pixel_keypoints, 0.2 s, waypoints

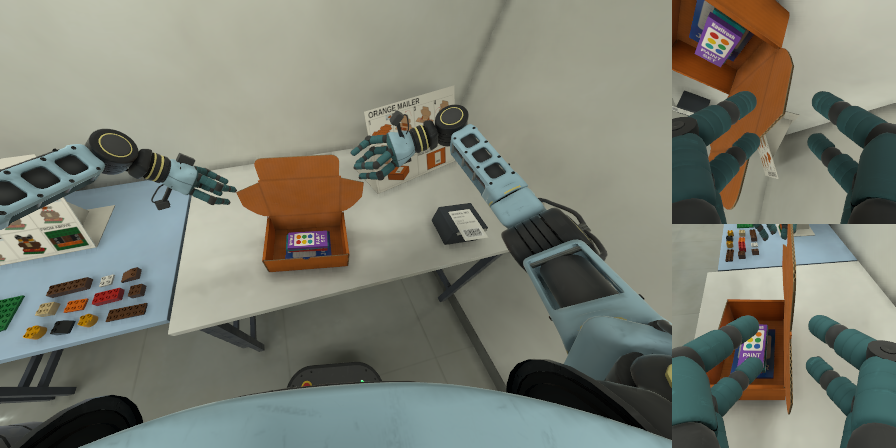R 62 -156 578, -90 30 30, -9 -82 57, 35, tips 19 -26 131, 19 26 131, -19 26 131, -19 -26 131. L -299 -89 597, 56 20 80, -65 -49 58, 39, tips 19 28 131, 19 -28 131, -19 -28 131, -19 28 131. Base. Head -4 54. Camera 654, 0 -59 -81

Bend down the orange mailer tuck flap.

R564379508520419505516395512t500500500i500501500m500500500r500499500 L340427516389438502393457516t500500500i500500500m500500500r500500500 B500500500
